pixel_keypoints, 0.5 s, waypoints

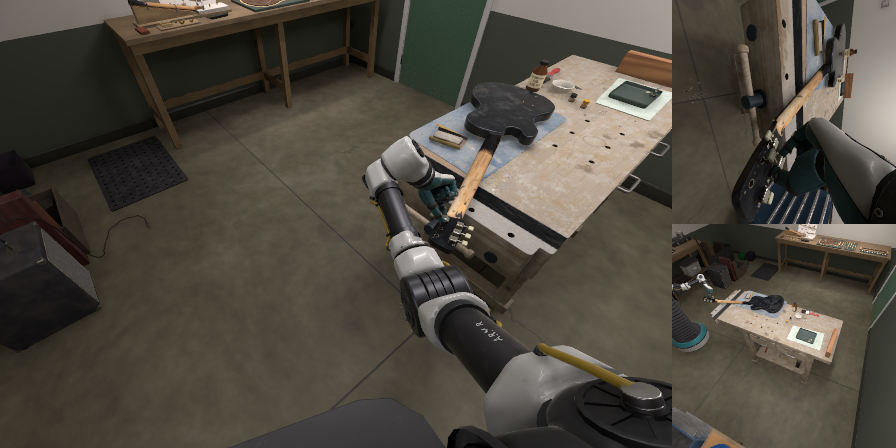R 273 -23 787, 46 84 27, 47 -49 73, 8, tips 15 31 124, 16 62 125, 6 45 64, -10 43 56, -22 41 51. Base. Head -18 48. Camera 661, 0 -67 -74

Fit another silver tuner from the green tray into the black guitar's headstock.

R578435519603493512604488503t500507498i501493498m500500500r500500500l500500500 B500500500
